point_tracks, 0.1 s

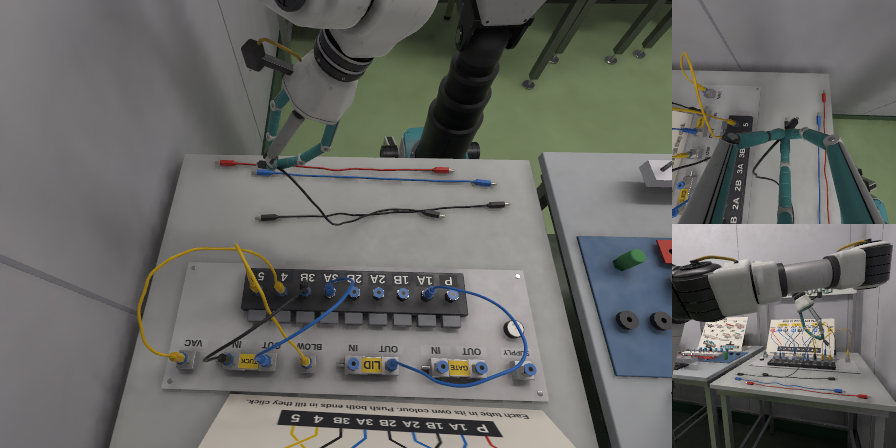R -92 -93 544, -46 39 80, 44 -68 59, 0, tips 0 -4 199, 2 4 200, -5 5 200. Base. Camera 654, -1 -43 -90
0: (305.4, 110.3, 0.449)
1: (270.3, 165.2, 0.538)
2: (277.4, 157.5, 0.550)
3: (0.000, -0.004, 0.199)
4: (0.002, 0.004, 0.200)
5: (-0.005, 0.005, 0.200)
base: (0.000, 0.000, 0.000)

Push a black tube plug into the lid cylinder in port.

0: (322.8, 105.4, 0.431)
1: (284.6, 167.1, 0.518)
2: (296.1, 158.8, 0.534)
3: (0.000, 0.007, 0.195)
4: (-0.011, -0.006, 0.194)
5: (0.007, -0.004, 0.194)
